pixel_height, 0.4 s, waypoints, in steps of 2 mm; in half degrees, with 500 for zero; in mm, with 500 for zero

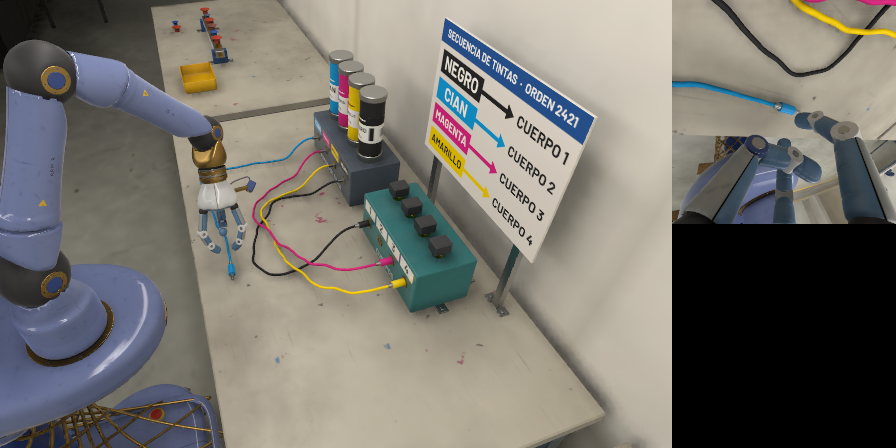R -247 748 741, 10 91 -41, 22 -42 -88, 33, tips 0 28 102, 20 11 147, -20 12 147. Camera 1673, 0 68 73, 100 -1 0

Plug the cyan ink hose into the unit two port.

R229258437500500500499t500500500i501499500
